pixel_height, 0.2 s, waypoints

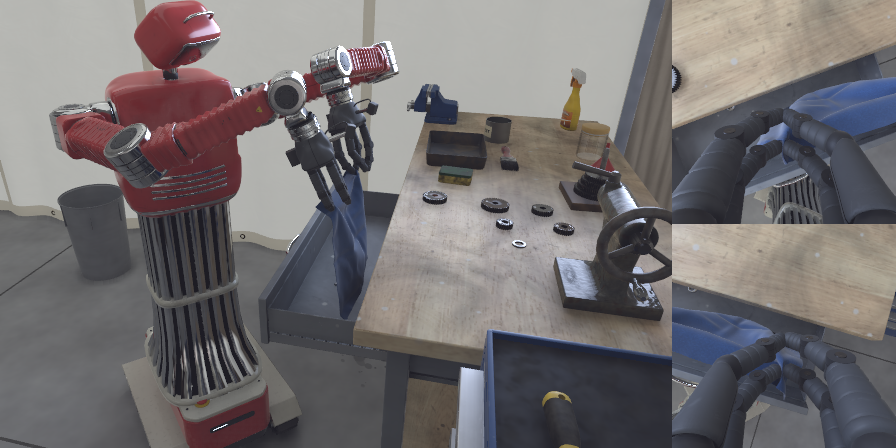R 8 436 974, 40 92 2, 7 -1 -100, 0, tips 18 -4 147, 18 6 148, -18 6 148, -18 -10 148. L 58 435 1168, 29 94 -20, -59 0 -81, 0, tips 18 4 148, 18 -6 149, -18 -8 147, -18 6 147. Camera 744, 0 45 89, 100 -1 0

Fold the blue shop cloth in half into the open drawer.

R322198305501500507500t500517491i500475486m500476487r500525488 L346164308500500501501t500482490i500528484m500524487r500476486
